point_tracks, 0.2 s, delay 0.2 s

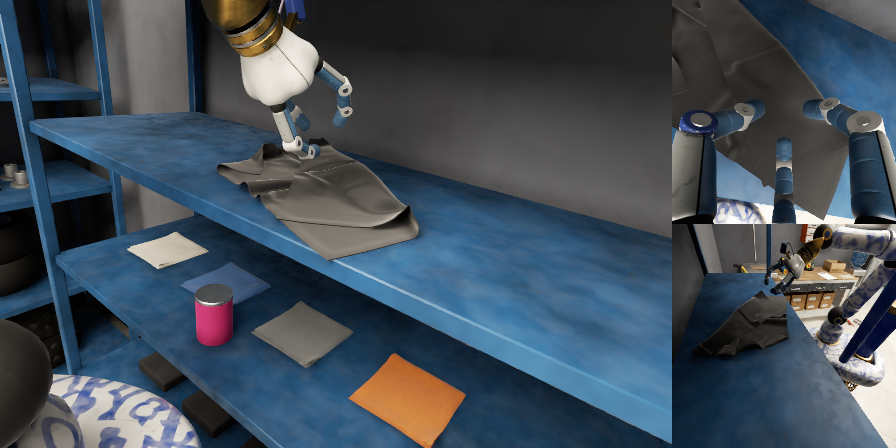R -25 -127 543, 37 46 81, 68 46 -57, 44, tips 0 -30 146, 26 15 146, -26 15 146. Camera 1424, 10 -92 -39
0: (272.5, 58.4, 0.446)
1: (301.4, 121.0, 0.561)
2: (332.5, 136.5, 0.525)
3: (0.000, -0.030, 0.146)
4: (0.026, 0.015, 0.146)
5: (-0.026, 0.015, 0.146)

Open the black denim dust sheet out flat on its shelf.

0: (281.0, 70.8, 0.447)
1: (295.0, 144.0, 0.556)
2: (333.0, 153.5, 0.525)
